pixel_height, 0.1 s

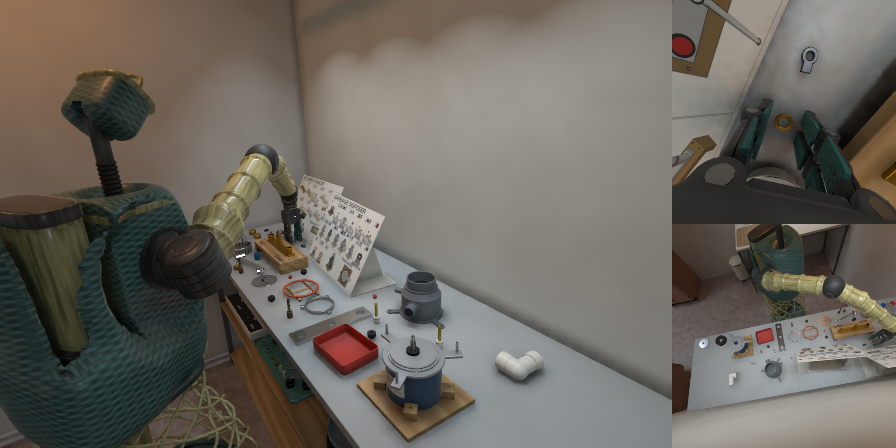R -249 644 1736, 0 100 0, -74 0 -67, 40. Base. Camera 667, -2 32 95, 100 7 0

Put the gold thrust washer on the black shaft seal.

R293239018500500500500 B500500500
